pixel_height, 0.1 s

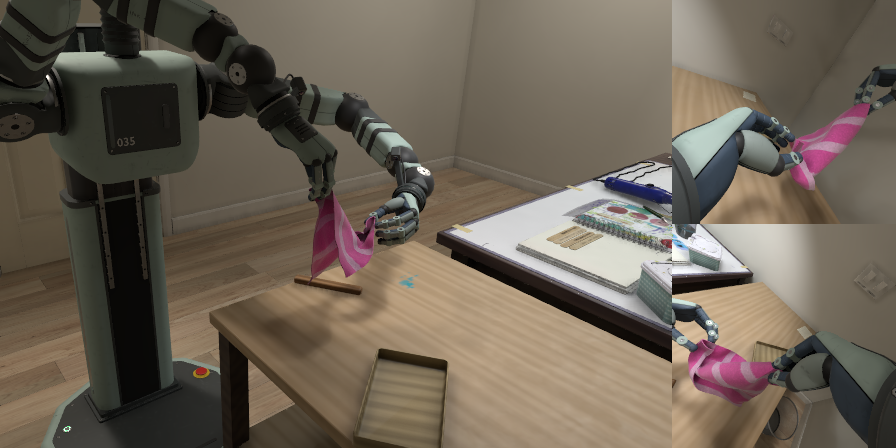R -7 277 783, 17 96 20, 74 1 -67, 0, tips 12 31 105, 20 41 105, 4 42 106, -10 38 103. L 88 370 874, -83 17 -53, -54 -1 84, 17, tips 13 -25 104, 18 -53 106, 4 -56 106, -12 -58 104. Camera 544, 2 39 92, 100 -5 0

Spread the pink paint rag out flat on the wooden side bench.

R321188268t503525489i496488494m500492496r500500500 L375223174500500500524t500512500i499486499m500490499r500492498
